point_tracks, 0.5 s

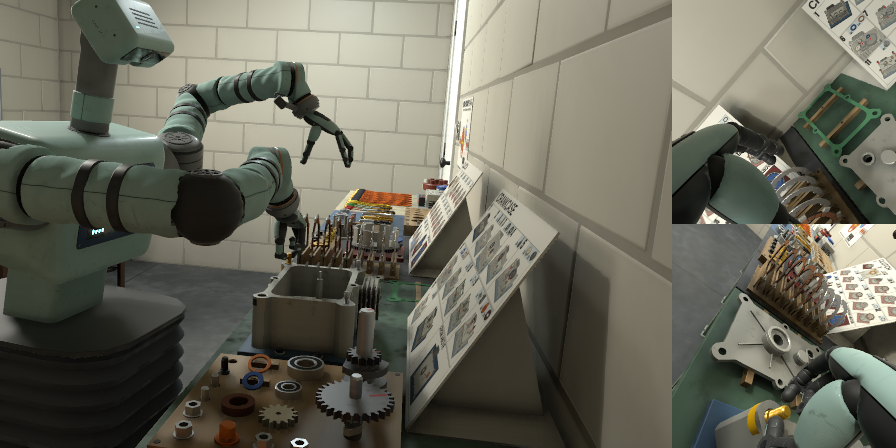R -89 68 1139, -6 98 16, 49 -11 86, 8, tips 15 24 90, 15 55 92, 5 36 58. L -23 -140 1349, -6 98 18, -99 -8 11, 81, tips 13 10 103, 18 -89 104, 3 -90 105. Camera 1241, 6 -98 -18
0: (291.5, 196.2, 1.119)
1: (284.0, 260.2, 1.127)
2: (292.4, 257.8, 1.151)
3: (0.015, 0.024, 0.090)
4: (0.015, 0.055, 0.092)
5: (0.005, 0.036, 0.058)
10: (327.8, 106.3, 1.328)
11: (302.7, 159.1, 1.355)
12: (347.0, 162.2, 1.344)
13: (0.013, 0.010, 0.103)
14: (0.018, -0.089, 0.104)
15: (0.003, -0.090, 0.105)

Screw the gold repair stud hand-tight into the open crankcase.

0: (290.3, 196.2, 1.121)
1: (291.2, 260.4, 1.131)
2: (283.7, 257.1, 1.153)
3: (0.015, 0.025, 0.090)
4: (0.014, 0.054, 0.091)
5: (0.005, 0.036, 0.062)
10: (328.0, 106.5, 1.328)
11: (302.9, 159.3, 1.355)
12: (347.2, 162.3, 1.344)
